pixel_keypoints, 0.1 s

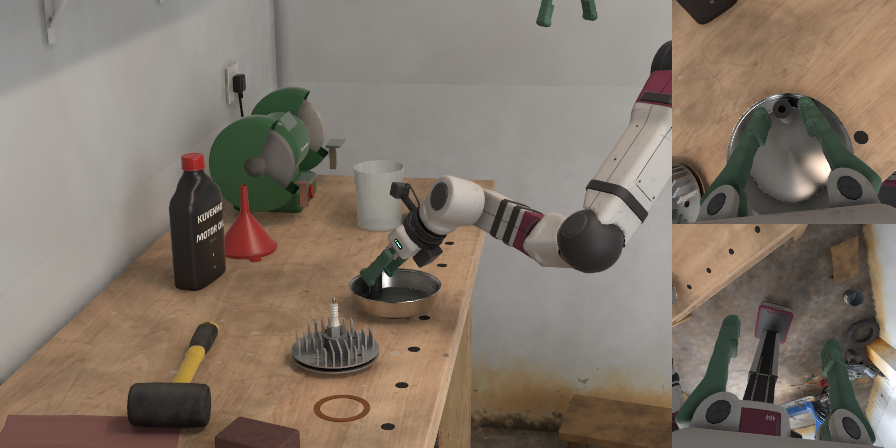R 422 -378 2045, 3 95 32, 84 -19 51, 100. L 73 76 1835, -51 53 68, 66 -25 70, 36. Camera 707, -3 -95 -31

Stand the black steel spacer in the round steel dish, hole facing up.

R731114500 L581510503551560503529574503
